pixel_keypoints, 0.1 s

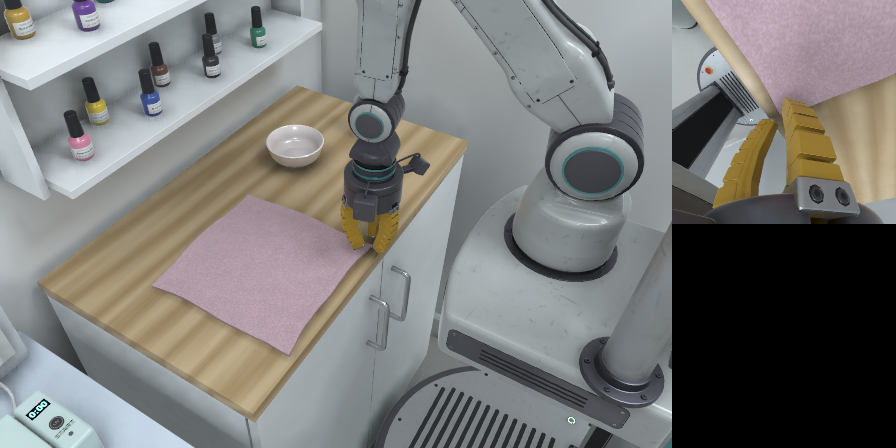R 56 29 958, 0 73 68, -71 -48 52, 19. Camera 1505, 0 -73 -68

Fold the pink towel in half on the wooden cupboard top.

R536447507541538508525523505
